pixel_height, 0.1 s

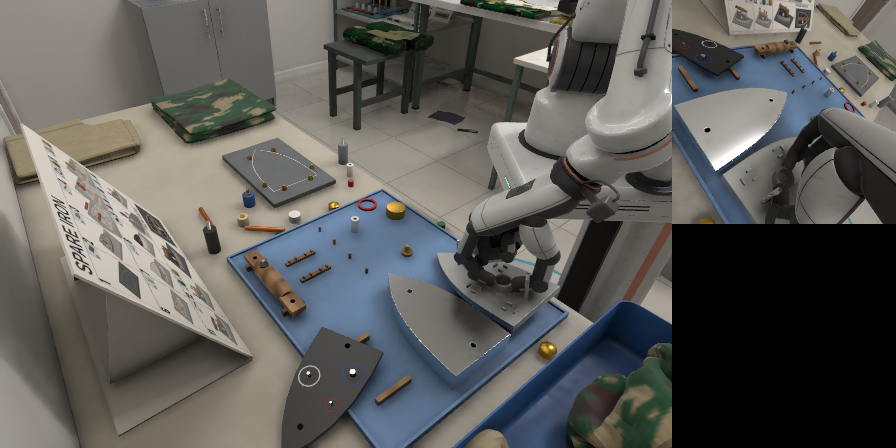R 255 510 486, 12 98 -16, -84 18 50, 11, tips 24 43 154, 25 86 157, 9 64 89, -14 61 79, -31 59 72. Base. Camera 551, -1 61 79, 100 2 0

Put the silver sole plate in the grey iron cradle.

R501273064486500490489t502517492i503484491m500500500r500500500l501500500 B500500500
